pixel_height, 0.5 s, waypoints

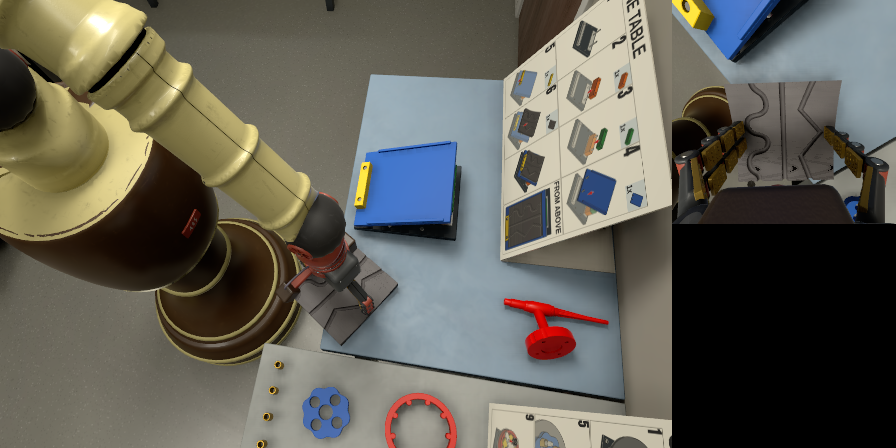R -93 776 225, 0 100 1, 72 0 -70, 117. Camera 793, -12 91 41, 99 13 0

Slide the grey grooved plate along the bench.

R331277040485500493458
